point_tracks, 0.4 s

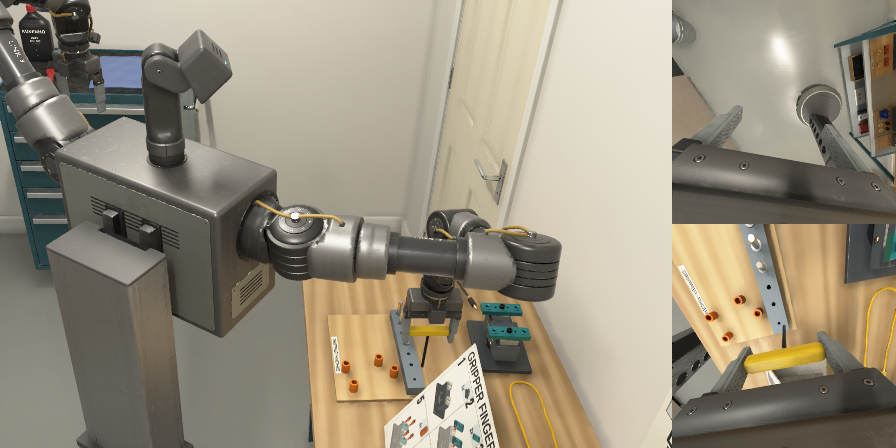R 200 245 1490, -6 82 57, 100 1 9, 89. L -624 -304 1690, -6 82 57, 87 32 -37, 110. Base. Camera 1201, 6 -82 -57
0: (434.8, 293.4, 1.422)
1: (402.1, 335.6, 1.485)
2: (451.4, 335.4, 1.495)
10: (74.5, 53.0, 1.621)
11: (101.7, 106.6, 1.666)
12: (62.7, 93.0, 1.714)
base: (0.000, 0.000, 0.000)

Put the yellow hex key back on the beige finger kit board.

0: (429.3, 296.2, 1.420)
1: (398.9, 338.7, 1.482)
2: (443.7, 337.8, 1.494)
10: (74.7, 53.0, 1.622)
11: (101.9, 106.6, 1.666)
12: (63.0, 93.1, 1.714)
